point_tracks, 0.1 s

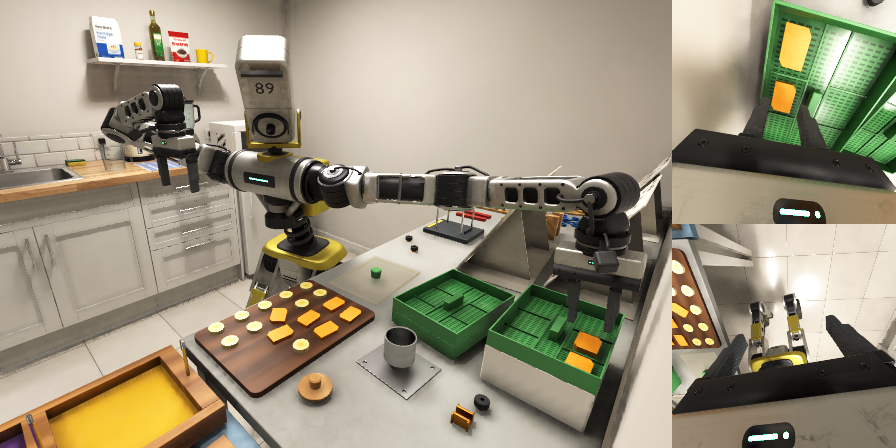R -400 -102 918, 0 94 35, -83 -19 52, 110. L 419 156 590, 7 96 27, -71 -14 69, 39. Base. Camera 486, 0 -94 -35
0: (171.5, 135.2, 0.876)
1: (194.8, 186.7, 0.884)
2: (163.9, 179.8, 0.951)
10: (598.5, 249.3, 0.558)
11: (568.5, 312.1, 0.611)
12: (611.5, 323.6, 0.570)
base: (0.000, 0.000, 0.000)

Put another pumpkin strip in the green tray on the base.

0: (171.5, 135.2, 0.876)
1: (194.8, 186.7, 0.884)
2: (163.9, 179.8, 0.952)
10: (576.8, 239.5, 0.562)
11: (547.9, 302.3, 0.616)
12: (590.7, 313.7, 0.574)
